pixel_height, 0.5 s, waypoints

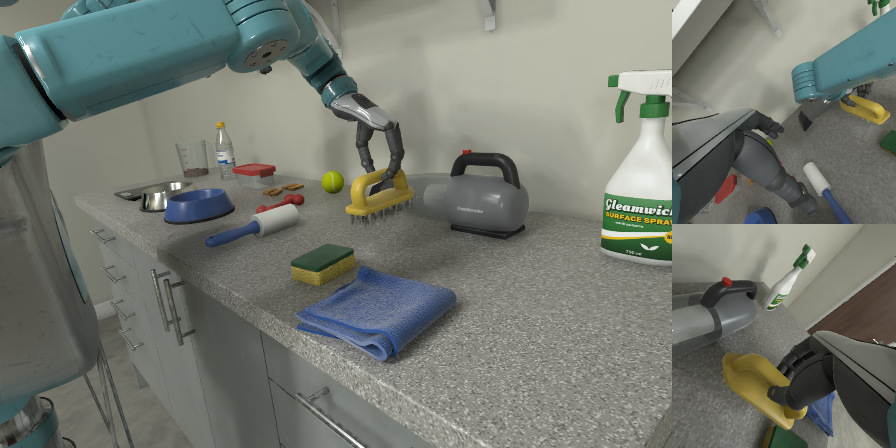R 62 146 770, 0 100 0, 75 0 -66, 21, tips 16 30 124, 21 65 125, 5 65 125. L -172 -53 845, 0 100 0, -77 0 -64, 96, tips 15 12 123, 21 -106 124, 4 -106 125. Camera 291, -3 29 96, 99 11 0

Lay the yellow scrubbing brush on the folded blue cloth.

R380178147500437501485t501519494i500488496m500492497 L236067344
